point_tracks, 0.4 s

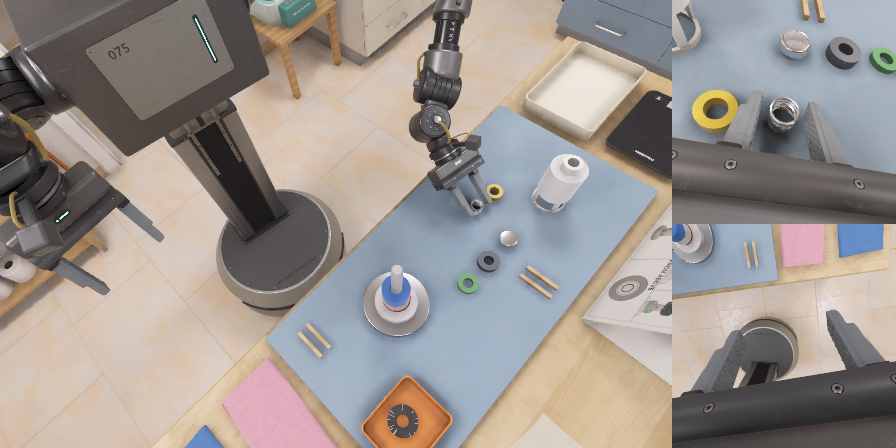R -268 44 511, 32 57 75, -64 72 -28, 80. L 314 -42 887, 54 83 12, -82 55 -17, 42. Base. Camera 840, -12 -45 -88
0: (44.0, 199.3, 0.420)
1: (155.2, 229.0, 0.525)
2: (94.1, 287.1, 0.497)
10: (448.7, 158.0, 0.873)
11: (465.5, 211.6, 0.882)
12: (486.5, 196.4, 0.893)
base: (0.000, 0.000, 0.000)

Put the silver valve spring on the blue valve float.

0: (43.8, 199.4, 0.420)
1: (155.1, 229.0, 0.525)
2: (94.0, 287.1, 0.497)
10: (448.7, 158.1, 0.874)
11: (465.8, 211.4, 0.882)
12: (486.2, 196.7, 0.893)
